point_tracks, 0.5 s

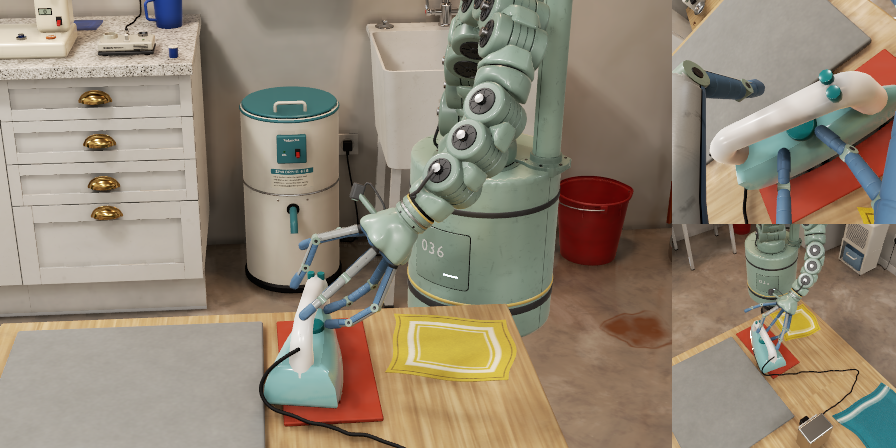R -33 120 1754, -72 65 24, 69 66 30, 70, tips 0 -42 191, 126 -41 175, 24 33 191, -24 33 191, -126 -41 175. Camera 972, -1 -91 -42
0: (370.3, 250.9, 1.725)
1: (294.1, 281.3, 1.741)
2: (334.0, 318.1, 1.768)
3: (0.000, -0.042, 0.191)
4: (0.126, -0.041, 0.175)
5: (0.024, 0.033, 0.191)
6: (-0.024, 0.033, 0.191)
7: (-0.126, -0.041, 0.175)

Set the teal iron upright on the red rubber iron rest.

0: (367.2, 256.1, 1.712)
1: (290.8, 279.5, 1.745)
2: (329.7, 319.2, 1.766)
5: (0.023, 0.032, 0.191)
